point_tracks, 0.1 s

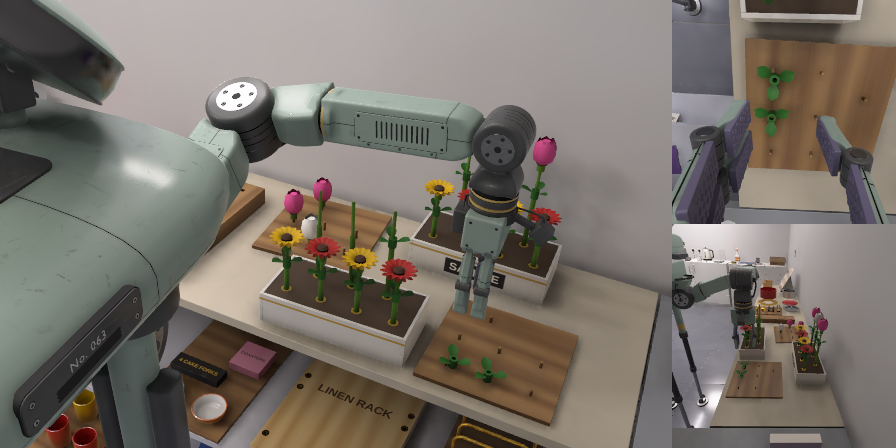R 202 98 1047, -4 84 55, 40 -49 78, 52. Base. Camera 799, 4 -83 -55
0: (487.9, 221.2, 0.981)
1: (468.5, 305.2, 1.019)
2: (480.8, 277.2, 1.075)
base: (0.000, 0.000, 0.000)

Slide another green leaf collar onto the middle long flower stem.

0: (495.8, 236.6, 0.981)
1: (480.3, 320.8, 1.018)
2: (484.1, 289.8, 1.077)
